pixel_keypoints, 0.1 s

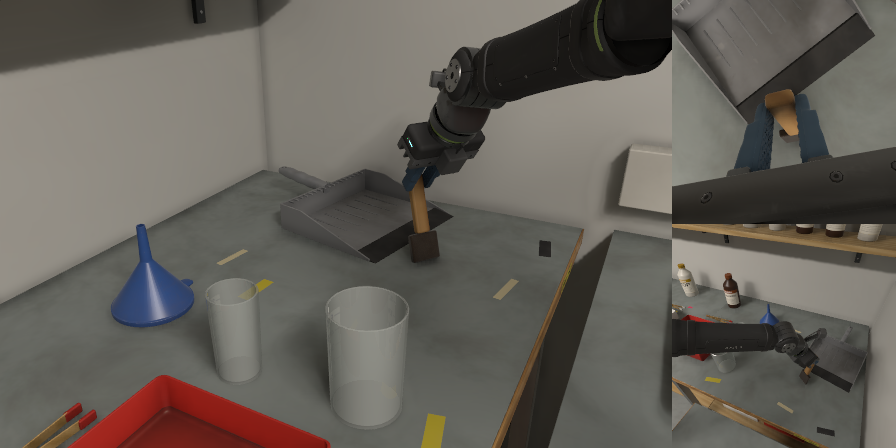R 129 -68 934, -24 52 82, 91 -19 38, 23. Camera 457, -1 -91 -42

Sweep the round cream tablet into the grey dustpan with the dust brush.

R614362499574436502585432494
